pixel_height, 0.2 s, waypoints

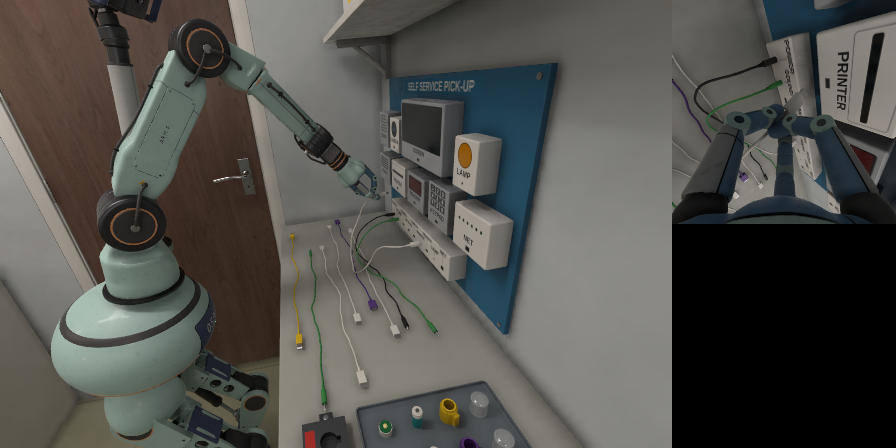R 93 332 918, 64 75 13, 66 -46 -59, 4, tips 0 -9 147, -10 -5 126, -7 6 146. Base. Camera 539, -4 42 91, 100 9 0

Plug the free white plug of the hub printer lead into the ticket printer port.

R373192213499517500496t500505498i500500500m505494496 B500500500
